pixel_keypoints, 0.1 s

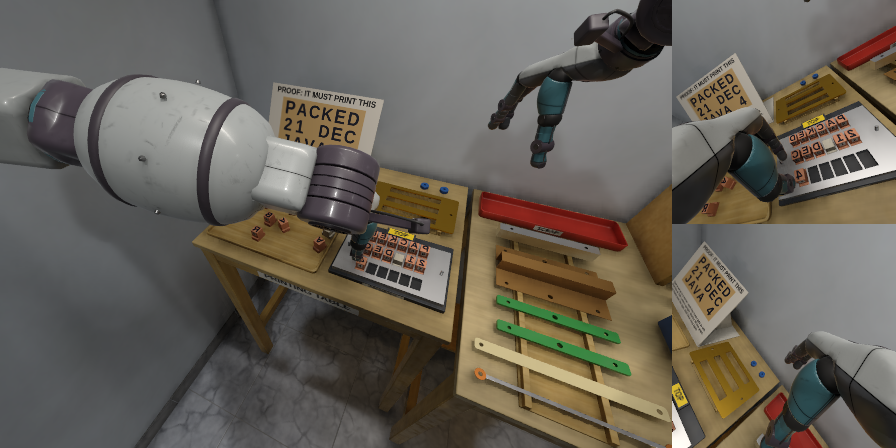R 343 -163 492, 0 70 72, -5 -71 70, 119, tips 21 -14 152, 30 130 154, 6 130 154. L 47 40 530, 0 70 72, -19 70 -68, 14, tips 21 -34 153, 23 -82 155, 9 -54 93. Base. Head -3 46. Camera 493, 0 -70 -72

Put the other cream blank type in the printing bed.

R717263500t500500500i500500500m500500500 L520453519518532512517511520t500500500i500500500m500500500 B500500500
